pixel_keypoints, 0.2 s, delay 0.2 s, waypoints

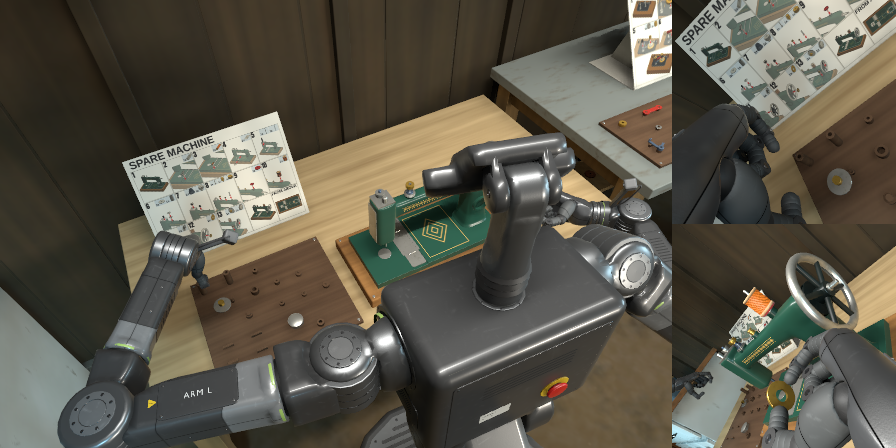R 436 -22 1109, -91 36 -22, -42 -66 63, 14, tips 17 27 106, 17 66 108, 7 45 62, -10 43 56, -22 41 51. L -294 104 1084, 8 66 75, 36 68 -64, 27, tips 16 -18 106, 16 -76 107, 6 -43 74, -10 -40 66, -21 -39 60. Base. Camera 1036, -8 -66 -75

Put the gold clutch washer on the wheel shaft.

R744437521706467525700460518t498503498i501494497m500499501r500500500l500500500 L350517500369582498364555502t500500500i500500500m500500500r500500499l500500499 B500500500
